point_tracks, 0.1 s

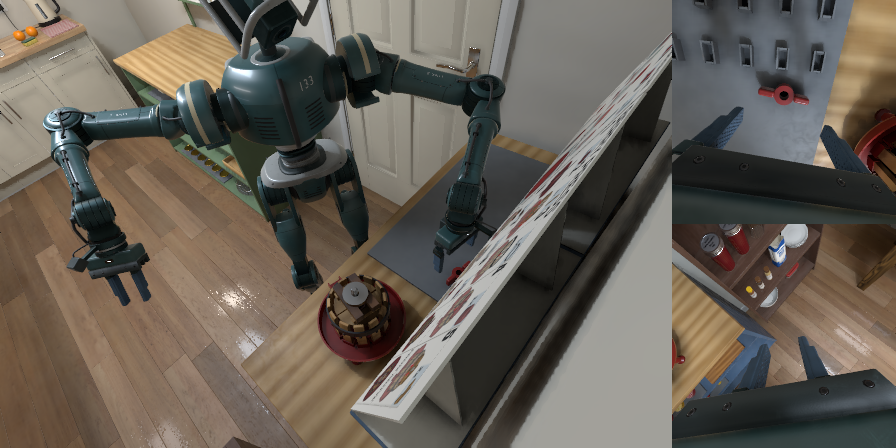R -464 169 800, 21 92 34, -98 21 4, 40. L 304 77 887, 16 63 76, -79 55 -29, 108. Base. Camera 1701, -16 -63 -76
0: (111.9, 250.1, 0.760)
1: (146.7, 293.6, 0.799)
2: (121.9, 298.9, 0.802)
10: (458.9, 223.8, 0.796)
11: (436.0, 267.6, 0.869)
12: (470.4, 239.1, 0.906)
base: (0.000, 0.000, 0.000)

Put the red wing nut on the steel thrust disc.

0: (111.9, 250.2, 0.760)
1: (146.7, 293.7, 0.799)
2: (121.9, 299.0, 0.802)
10: (460.7, 228.5, 0.810)
11: (438.2, 271.3, 0.884)
12: (471.9, 243.0, 0.920)
